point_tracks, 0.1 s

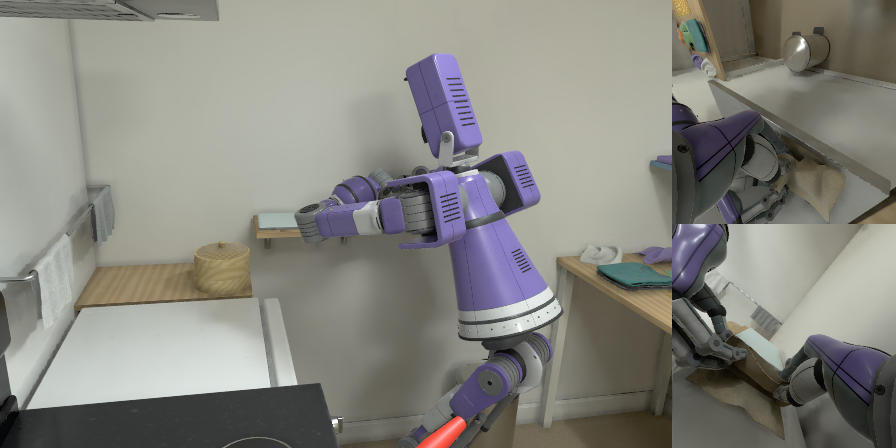R 110 -62 1987, -57 79 24, -82 -51 -27, 0, tips 15 39 125, 24 49 125, 4 49 126, -13 47 122. L 123 -29 1898, -48 18 86, -81 -48 -35, 0, tips 15 -45 122, 21 -57 126, 4 -55 124, -13 -52 122. Base. Camera 724, 2 -96 -29
0: (385.1, 178.8, 1.958)
1: (367.7, 207.1, 1.989)
2: (363.2, 204.3, 1.984)
3: (0.015, 0.039, 0.125)
4: (0.024, 0.049, 0.125)
5: (0.004, 0.049, 0.126)
6: (-0.013, 0.047, 0.122)
10: (390.5, 207.5, 1.794)
11: (368.6, 213.2, 1.894)
12: (373.2, 216.0, 1.901)
13: (0.015, -0.045, 0.122)
14: (0.021, -0.057, 0.126)
15: (0.004, -0.055, 0.124)
16: (-0.013, -0.052, 0.122)
base: (0.000, 0.000, 0.000)

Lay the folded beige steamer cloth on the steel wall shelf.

0: (387.0, 179.0, 1.959)
1: (369.7, 207.4, 1.991)
2: (365.1, 204.4, 1.985)
3: (0.017, 0.058, 0.118)
4: (0.020, 0.036, 0.121)
5: (0.005, 0.043, 0.123)
6: (-0.013, 0.048, 0.122)
10: (391.8, 207.6, 1.794)
11: (369.8, 213.2, 1.894)
12: (374.3, 216.0, 1.901)
13: (0.017, -0.055, 0.118)
14: (0.020, -0.047, 0.122)
15: (0.004, -0.054, 0.123)
